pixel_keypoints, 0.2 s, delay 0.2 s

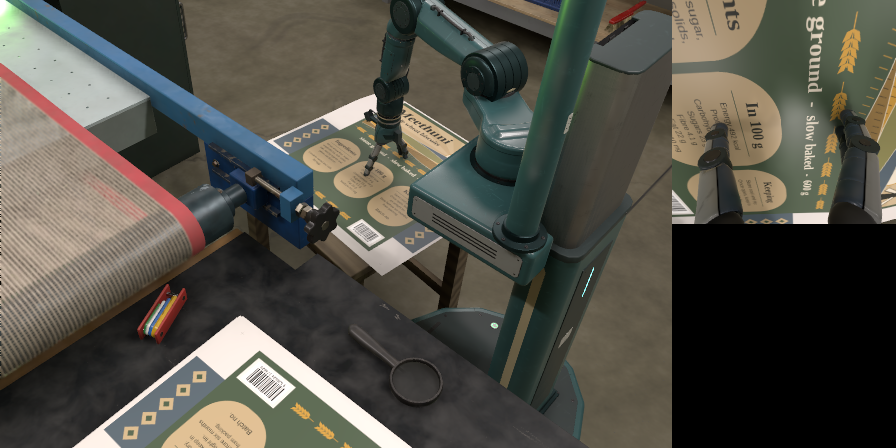R 131 -162 1735, 0 72 69, 78 -43 46, 106, tips 0 -66 122, 10 62 123, -10 61 124. Camera 1701, 1 -72 -69

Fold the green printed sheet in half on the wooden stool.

R569340519548409518582382517t500506502i500500500m500504499
